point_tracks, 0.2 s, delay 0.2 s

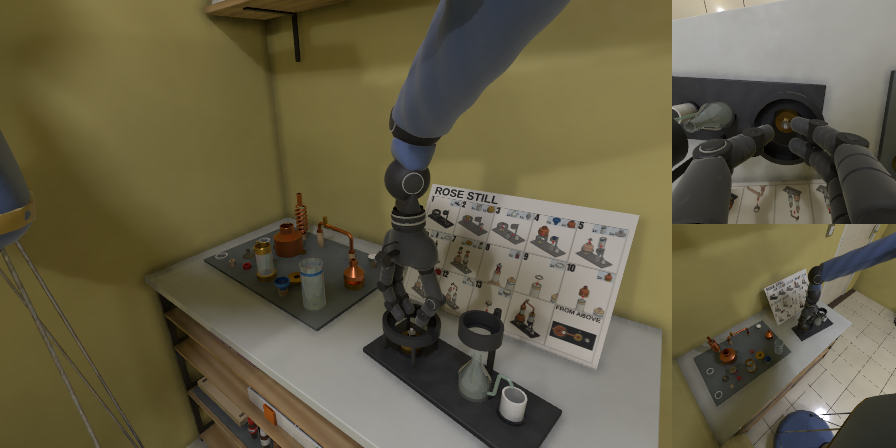R 147 170 686, 10 94 34, -63 -20 75, 20, tips 0 -25 178, 15 18 179, -15 18 179. Base. Camera 535, -5 -92 -38
0: (408.5, 254.4, 0.645)
1: (418.5, 314.2, 0.671)
2: (402.4, 306.2, 0.701)
3: (0.000, -0.025, 0.178)
4: (0.015, 0.018, 0.179)
5: (-0.015, 0.018, 0.179)
base: (0.000, 0.000, 0.000)

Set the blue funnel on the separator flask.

0: (382.6, 232.5, 0.645)
1: (392.0, 293.7, 0.671)
2: (377.1, 284.7, 0.705)
3: (0.000, -0.025, 0.176)
4: (0.015, 0.022, 0.178)
5: (-0.015, 0.022, 0.178)
